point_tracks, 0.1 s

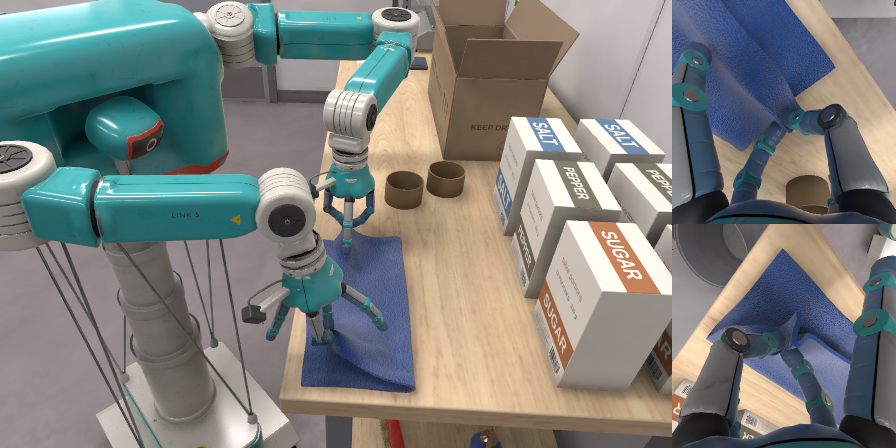R -11 149 665, 23 80 56, 7 -58 81, 0, tips 0 -8 120, 84 0 118, 0 5 119, -75 0 122. L 24 -2 872, 1 80 60, -100 -4 6, 1, tips 0 7 119, 76 0 122, 0 -7 119, -75 0 122. Camera 1482, 0 -80 -60
0: (304.6, 265.0, 0.598)
1: (326.7, 334.7, 0.657)
2: (327.9, 323.8, 0.673)
3: (0.000, -0.008, 0.120)
4: (0.084, 0.000, 0.118)
5: (0.000, 0.005, 0.119)
6: (-0.075, 0.000, 0.122)
10: (349.0, 164.8, 0.799)
11: (342.7, 221.6, 0.872)
12: (353.9, 222.0, 0.871)
13: (0.000, 0.007, 0.119)
14: (0.076, 0.000, 0.122)
15: (0.000, -0.007, 0.119)
16: (-0.075, 0.000, 0.122)

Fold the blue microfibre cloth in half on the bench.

0: (301.0, 266.2, 0.600)
1: (320.5, 335.6, 0.660)
2: (321.9, 324.7, 0.676)
3: (0.000, 0.014, 0.102)
5: (0.000, -0.024, 0.091)
10: (344.4, 166.3, 0.802)
11: (338.5, 222.8, 0.875)
12: (349.4, 223.2, 0.874)
13: (0.000, -0.014, 0.102)
14: (0.075, 0.000, 0.122)
15: (0.000, 0.023, 0.092)
16: (-0.076, 0.000, 0.121)
